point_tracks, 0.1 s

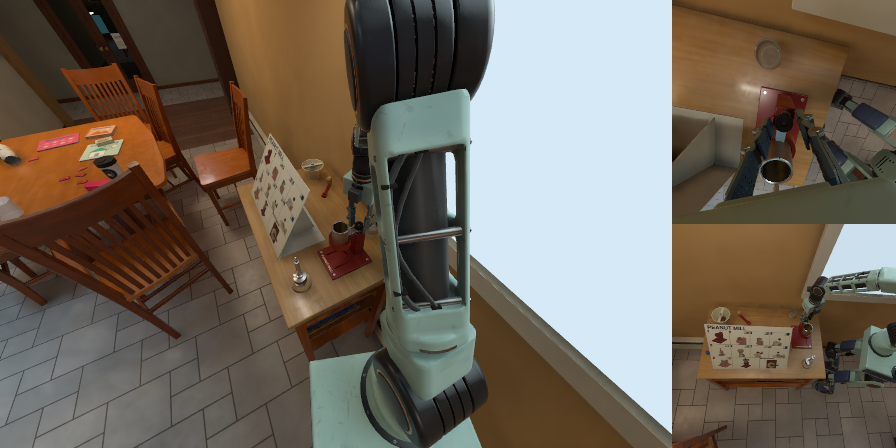R 75 -1 727, 1 68 73, 81 42 -40, 41. Base. Head -8 48. Camera 699, 0 -67 -74
0: (360.8, 193.9, 0.640)
1: (350.1, 218.7, 0.740)
2: (366.2, 226.6, 0.715)
base: (0.000, 0.000, 0.000)
head: (-0.134, 0.835)

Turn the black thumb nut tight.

0: (361.1, 194.1, 0.639)
1: (349.2, 220.2, 0.735)
2: (367.1, 225.5, 0.718)
